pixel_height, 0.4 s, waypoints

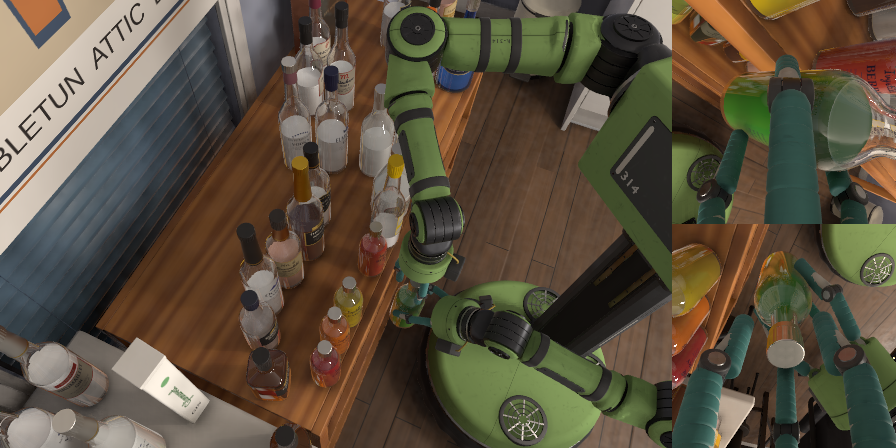R 147 887 382, 0 100 0, 83 0 56, 48. L 155 994 375, -56 68 46, -52 -73 44, 65. Camera 1071, 0 87 50, 100 0 0

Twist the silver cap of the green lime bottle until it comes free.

R415282185500500500452 L412306079501500500491
